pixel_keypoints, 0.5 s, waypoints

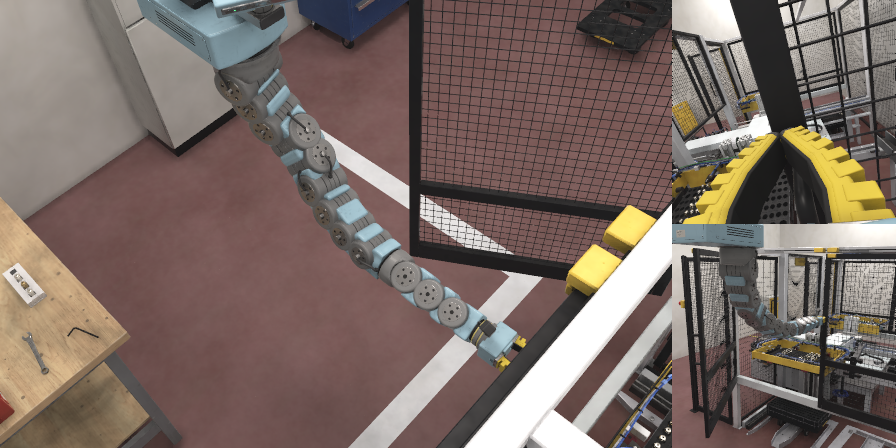R 432 320 1397, 72 52 -46, -69 61 -40, 0. Base. Camera 2640, -9 -60 -79

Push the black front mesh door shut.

R633636530681678531674690529
